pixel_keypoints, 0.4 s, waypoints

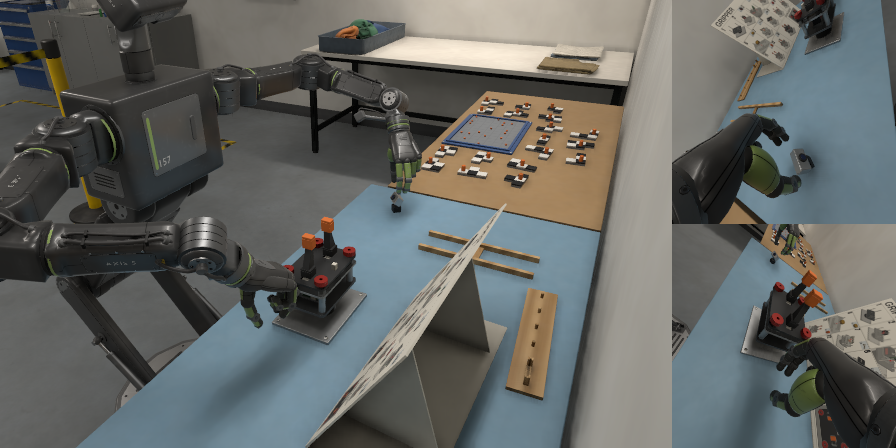R -116 157 877, 2 87 50, 75 -34 57, 30, tips 15 24 124, 24 70 125, 6 69 125, -10 40 66, -21 39 60. L 169 -110 1373, 2 87 49, -20 -48 85, 55, tips 15 -12 125, 24 -81 126, 6 -82 125, -10 -41 66, -21 -39 59. Base. Camera 673, -2 -87 -50

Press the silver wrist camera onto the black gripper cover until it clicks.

R427548500422642502443625498t500500500i500500500m500500500r500500500l500500499 L561398514556450511563466516t500500500i500500500m500500500r500500500l500500500
